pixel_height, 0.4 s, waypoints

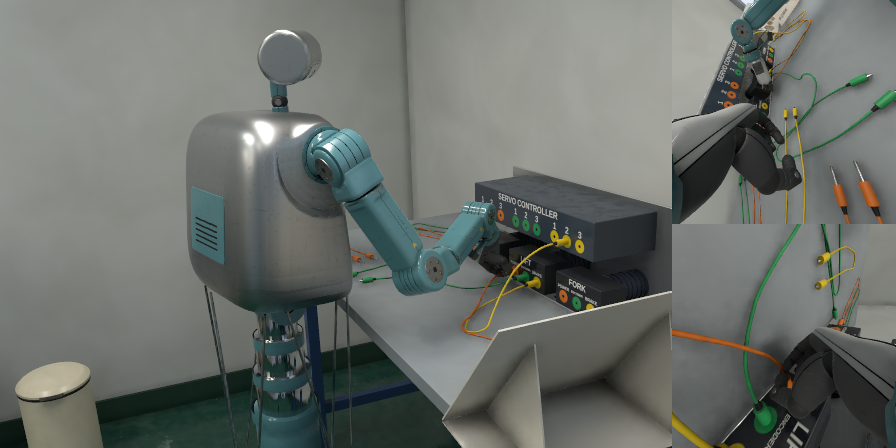R 403 628 1661, 67 74 -5, -31 34 89, 0, tips 18 36 105, 19 53 107, 7 44 63. L 87 542 1906, 16 97 20, -78 0 62, 12, tips 17 -28 106, 17 -66 108, 7 -44 74. Base. Camera 653, -2 26 96, 100 7 0

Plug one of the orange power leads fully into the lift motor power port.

R506275025500501499512t499491503i498513501m499500509 L378226110500500500501t500500500i500500500m500500499 B500500500
